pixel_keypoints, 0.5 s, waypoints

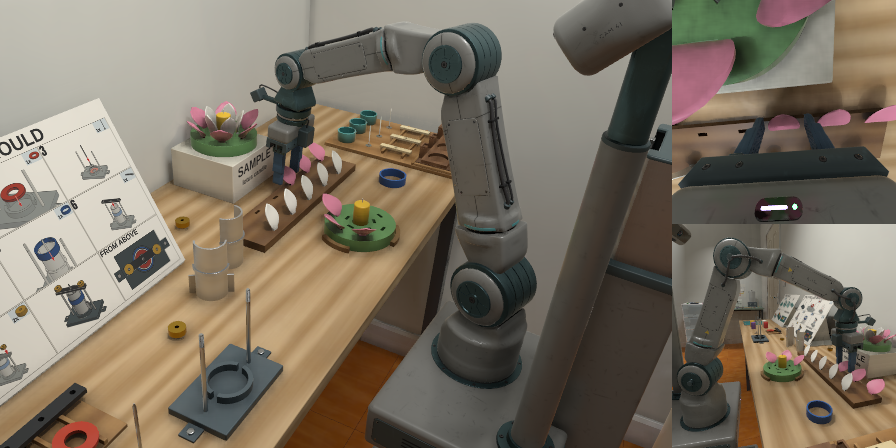R -104 -109 1325, -14 82 55, 45 -44 78, 57. Camera 649, 6 -85 -52

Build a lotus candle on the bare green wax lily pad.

R456346501
